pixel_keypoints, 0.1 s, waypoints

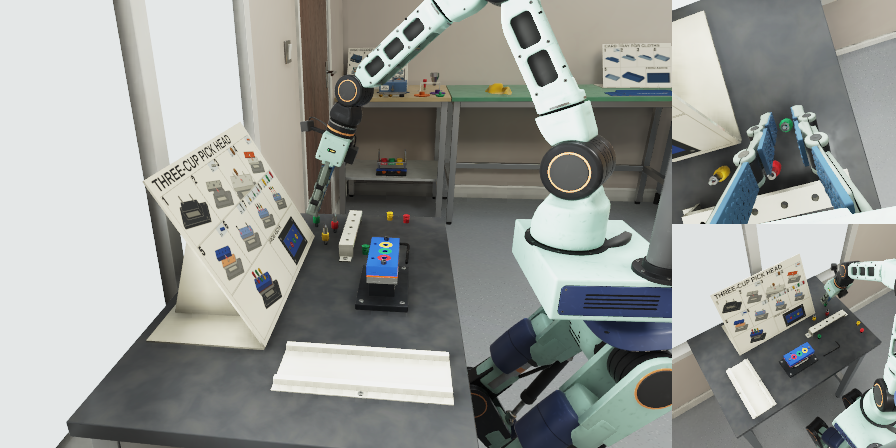R -49 -44 1192, -32 85 41, 18 -38 91, 21. Camera 1314, -2 -93 -38

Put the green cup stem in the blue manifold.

R494402500478473508479468492
